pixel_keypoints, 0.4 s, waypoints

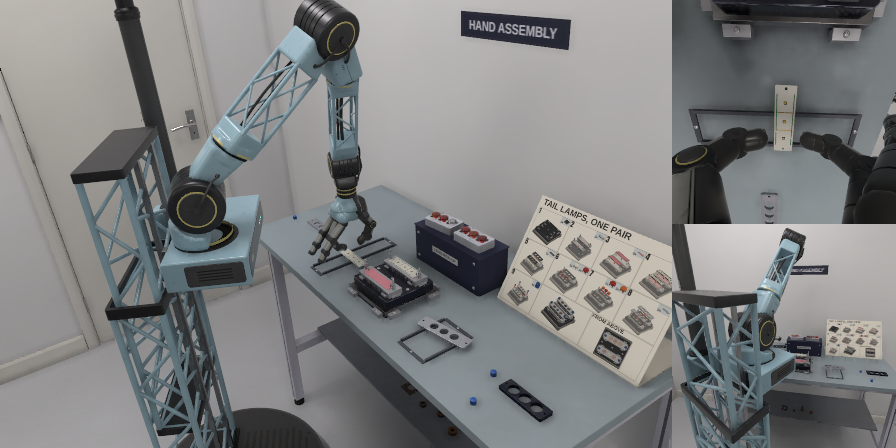R 51 68 1793, 11 88 46, -86 31 -40, 38, tips 0 -32 159, 30 124 157, 0 30 160, -30 125 157. Base. Camera 936, -10 -88 -46

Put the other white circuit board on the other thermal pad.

R512481501524527502506537500t500500499i500500500m500500500r500499500 B500500500
